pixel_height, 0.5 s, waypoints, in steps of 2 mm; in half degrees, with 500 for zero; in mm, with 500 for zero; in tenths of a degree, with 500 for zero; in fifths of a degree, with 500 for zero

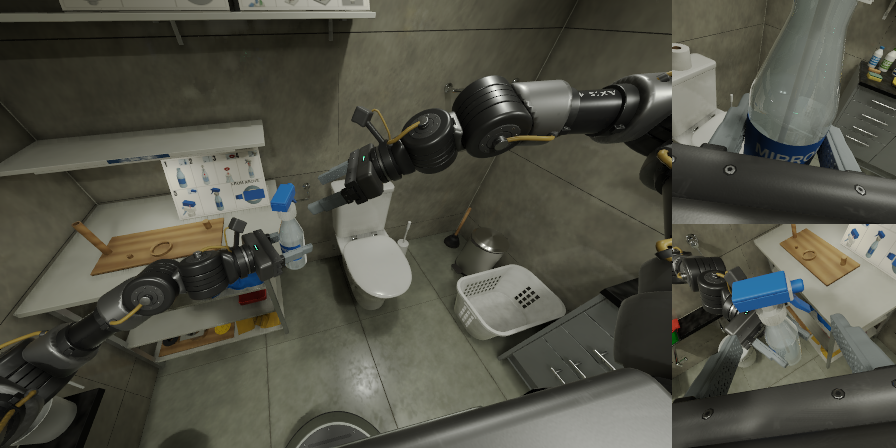R -30 260 361, -84 53 11, 13 0 99, 88. L -87 405 364, 80 18 58, 59 0 -81, 56. Base. Head -11 44. Camera 1589, 0 69 72, 100 0 0

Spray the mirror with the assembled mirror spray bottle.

R319191664500501500500 L299239592500500499492 B464501462 E501500
